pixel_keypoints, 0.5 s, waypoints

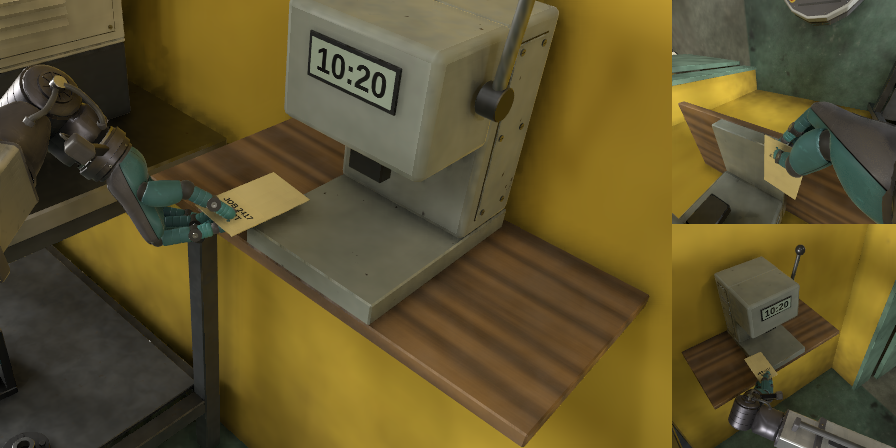R -130 -9 820, 98 4 20, -12 91 40, 0, tips 16 43 121, 21 56 121, 4 52 123, -12 50 119, -28 75 108. Camera 539, 9 -81 -59

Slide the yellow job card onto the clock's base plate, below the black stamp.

R334545447446541446444565447t502517492i500492498m501494497r500500500l500500500
